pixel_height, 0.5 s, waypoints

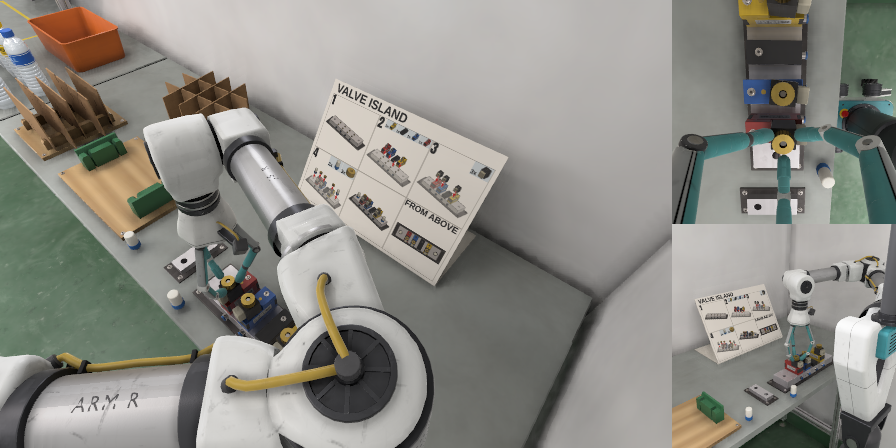R -183 587 376, 0 100 0, -95 0 -32, 27, tips 0 -20 199, 18 10 199, -18 10 199. Base. Camera 696, 2 75 66, 100 -2 0

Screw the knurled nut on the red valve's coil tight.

R226280109500500500481t500507498i493496499m507496498
